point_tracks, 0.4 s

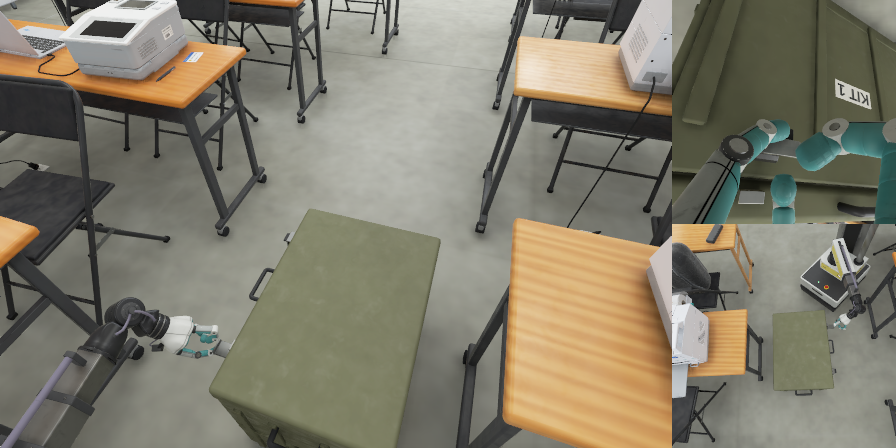R -327 332 1010, 68 49 55, 26 -86 44, 11, tips 0 -3 148, 17 9 109, -17 9 108. Camera 1352, -4 -67 -74
0: (173.3, 331.2, 0.944)
1: (211.6, 351.8, 1.003)
2: (216.3, 340.1, 1.017)
3: (0.000, -0.003, 0.148)
4: (0.017, 0.009, 0.109)
5: (-0.017, 0.009, 0.108)

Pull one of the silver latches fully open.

0: (178.9, 333.9, 0.943)
1: (213.8, 356.6, 1.005)
2: (221.2, 341.9, 1.020)
3: (0.000, -0.017, 0.154)
4: (0.016, 0.009, 0.109)
